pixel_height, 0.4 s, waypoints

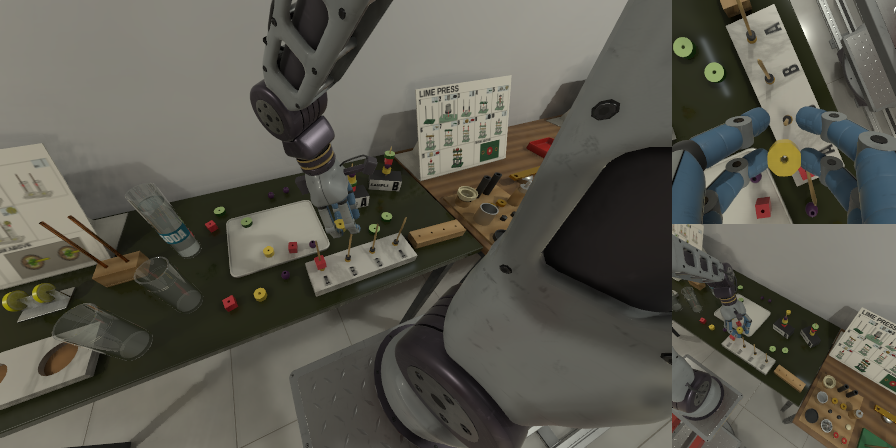R 23 352 319, 33 94 0, -2 0 -100, 19, tips 18 -18 147, 18 17 147, -18 19 147, -18 -19 147. Base. Head -21 48. Camera 519, 0 75 66, 100 0 0

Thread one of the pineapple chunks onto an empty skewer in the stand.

R350221169500500499500t500500500i500500500m500492497r500508497 B500500500
